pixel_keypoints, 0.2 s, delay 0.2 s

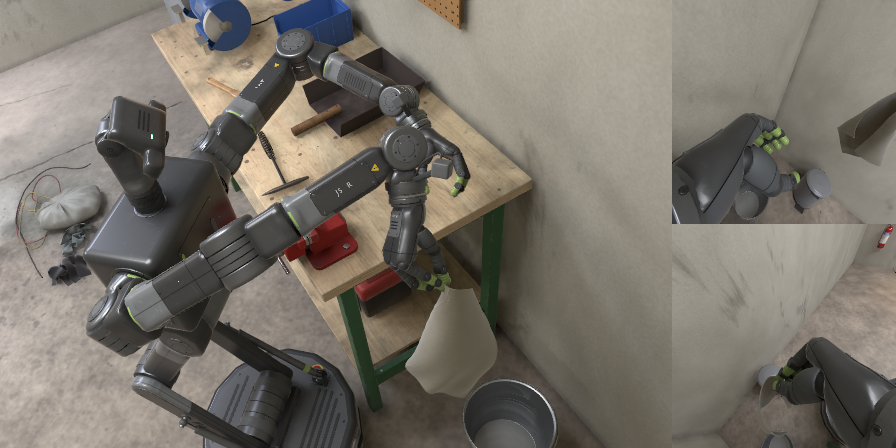R 166 93 977, 64 68 36, -64 73 -24, 0, tips 17 40 125, 19 51 126, 2 48 126, -12 47 122, -28 49 110. L 222 -74 1299, -8 99 -6, -96 -6 26, 44, tips 15 -17 124, 21 -76 125, 4 -76 125, -13 -76 121, -28 -79 109. Camera 2144, -16 -64 -76

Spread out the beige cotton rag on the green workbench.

R556510501606577501597595500t502531484i500482492m503490495l500500500 L606364500589446500616448501t500500500i500499500m500499501r500500500l499501501
